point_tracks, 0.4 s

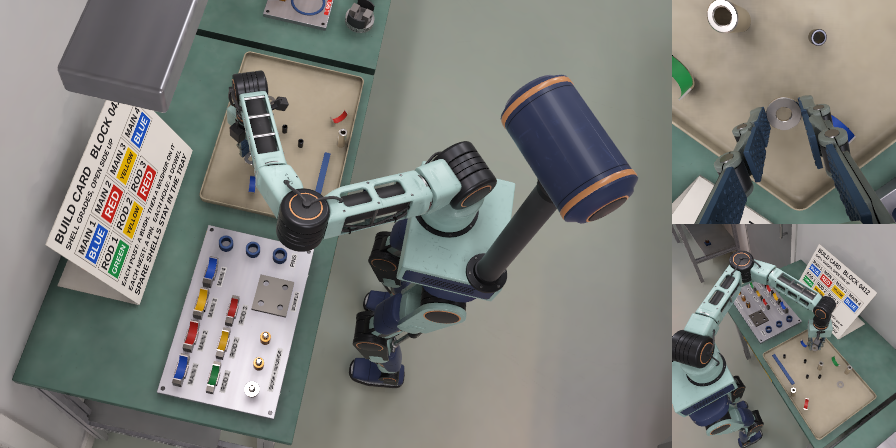R -208 -169 1800, -10 42 90, 73 65 -22, 32. Base. Camera 1641, 10 -42 -90
0: (249.5, 127.6, 1.692)
1: (242.5, 147.2, 1.806)
2: (257.2, 160.5, 1.794)
base: (0.000, 0.000, 0.000)

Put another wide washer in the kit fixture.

0: (249.7, 123.0, 1.668)
1: (247.0, 147.3, 1.779)
2: (252.9, 152.6, 1.774)
